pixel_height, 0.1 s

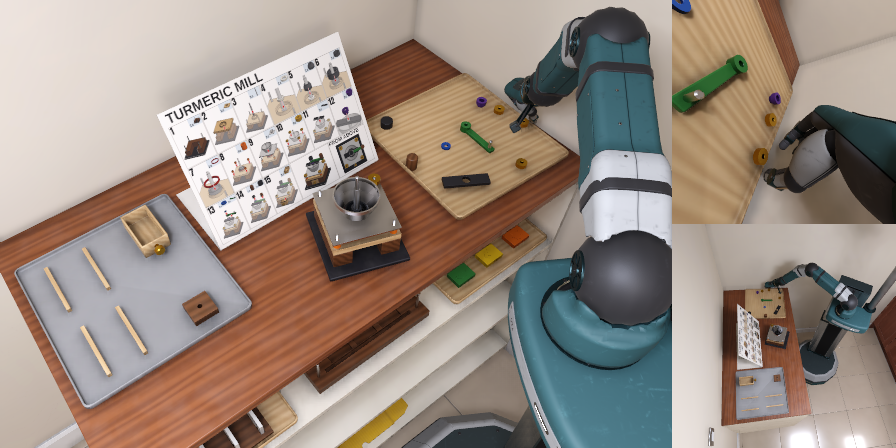R 435 976 1102, 44 87 21, -42 0 91, 21, tips 15 22 124, 15 72 126, 7 43 74. Base. Camera 1029, -1 78 62, 100 1 0

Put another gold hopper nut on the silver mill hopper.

R524112047501496496499t500499501i500500500m500500500
